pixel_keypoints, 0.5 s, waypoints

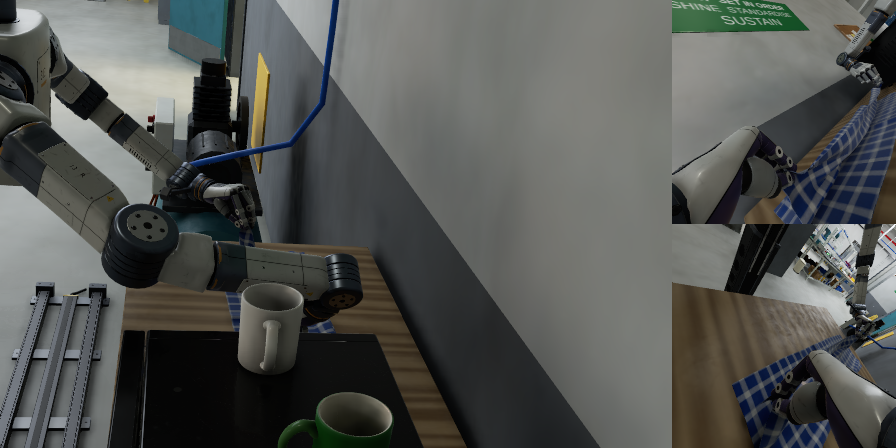R -90 242 1465, -6 92 39, -71 -31 63, 0, tips 14 36 126, 24 47 125, 7 52 126, -10 43 56, -22 42 51. L -213 2 1988, 56 82 -11, -63 51 59, 0, tips 16 -39 125, 25 -50 126, 4 -46 125, -10 -43 56, -22 -42 51. Base. Camera 860, 12 -92 -38

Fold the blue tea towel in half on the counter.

R460593496463687496457680497t503523491i497492496m499490495r500500500l501499501 L393422499420483497425475497t501480493i496511496m501507496r499500500l500500500 B500500500
